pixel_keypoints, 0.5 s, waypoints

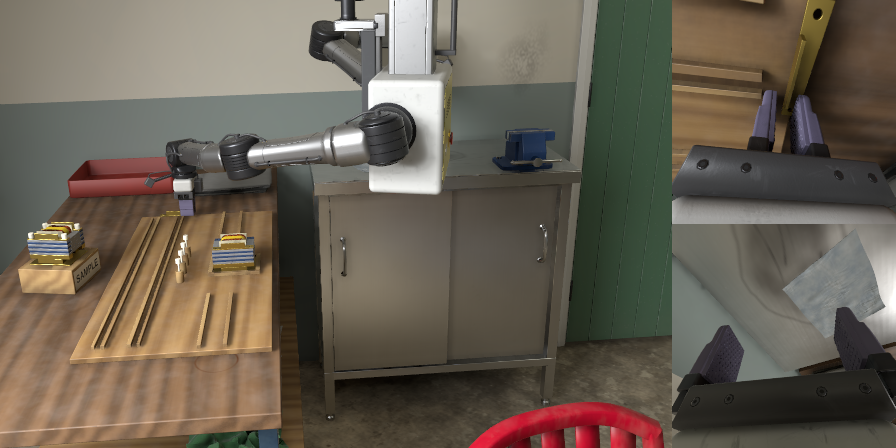R 277 -446 2408, 2 94 35, -21 34 -92, 94. L -431 -41 2090, 2 94 35, -3 -35 94, 18. Base. Camera 703, -2 -94 -35

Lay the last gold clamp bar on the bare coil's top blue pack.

L348419500353476496351479504 B500500500
